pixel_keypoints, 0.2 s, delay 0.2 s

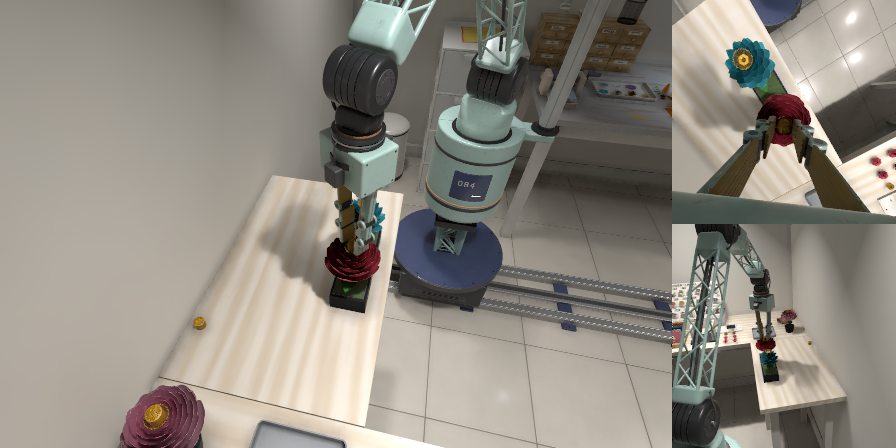R 38 27 814, 1 71 70, 61 55 -57, 34. Base. Camera 788, 0 -71 -70

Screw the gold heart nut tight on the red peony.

R519452500511510495523526505
